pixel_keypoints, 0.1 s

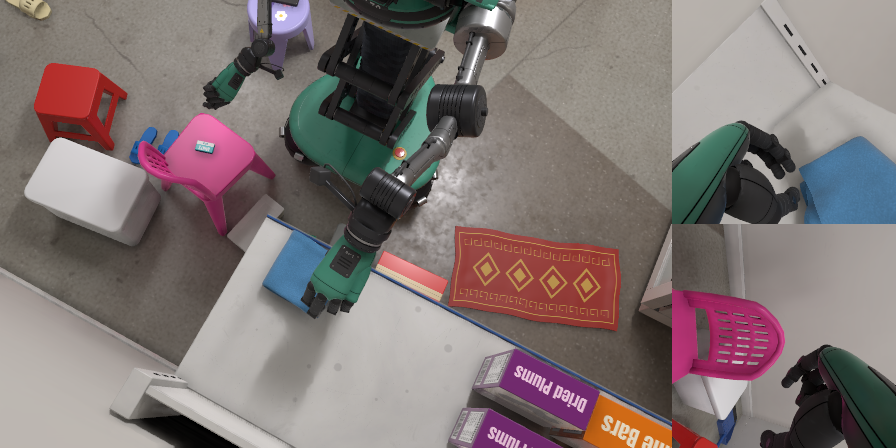R -363 -374 1779, -78 0 62, -22 94 -27, 34, tips 15 13 125, 15 80 126, 7 43 74, -10 40 66, -21 39 60. L -22 114 1003, -15 48 87, 52 -71 48, 15, tips 15 -33 123, 23 -63 125, 6 -64 124, -10 -41 65, -21 -39 59. Camera 2189, 2 -28 -96

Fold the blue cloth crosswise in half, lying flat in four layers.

R402297500376291501371319499i500501500m500500500r500500500l500500500 L486562499479599497467627492t500504501i500498501m500499501r500501500l500501501
